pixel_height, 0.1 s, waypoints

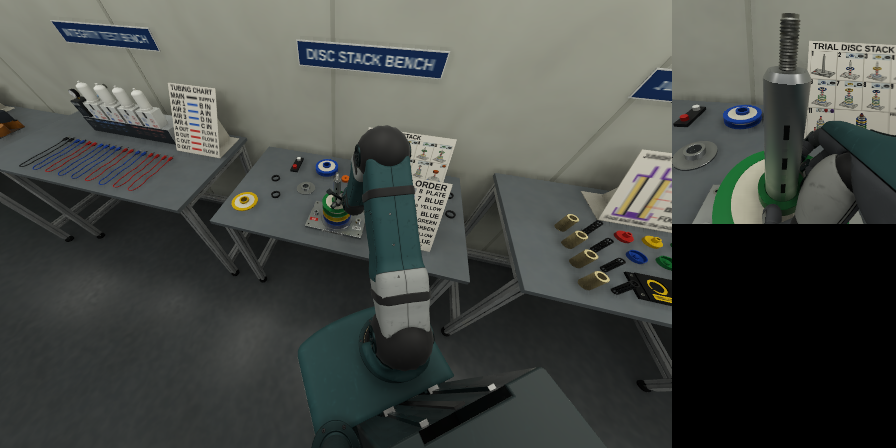R 3 716 694, -52 79 32, 52 0 85, 27, tips 17 18 108, 16 75 108, 6 45 62. Base. Camera 850, 0 79 62, 100 0 0

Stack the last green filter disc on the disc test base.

R338197152500500500506t499495504i499505502m500500500 B500500500
